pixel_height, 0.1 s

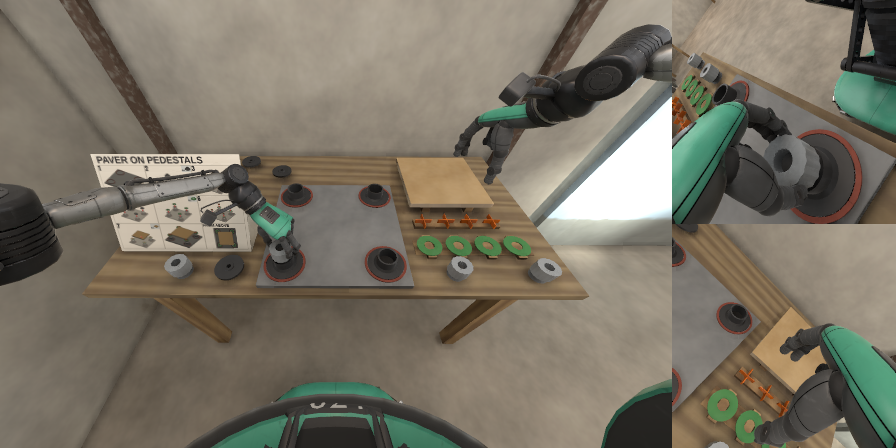R 290 265 405, 0 100 0, -18 0 98, 84, tips 15 -3 125, 24 96 126, 6 97 125, -10 40 66, -21 40 59. L -155 513 363, 0 100 1, -89 0 45, 50, tips 16 -14 125, 24 -78 125, 6 -79 125, -10 -42 56, -22 -42 51. Base. Head 0 45. Camera 589, 0 75 66, 100 0 0

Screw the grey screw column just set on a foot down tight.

R474162324t500500500i500500500m500500500r500500499l500500500 L280249072499519501485t502466492i498516497m500516496r500500500l501501500 B500500500
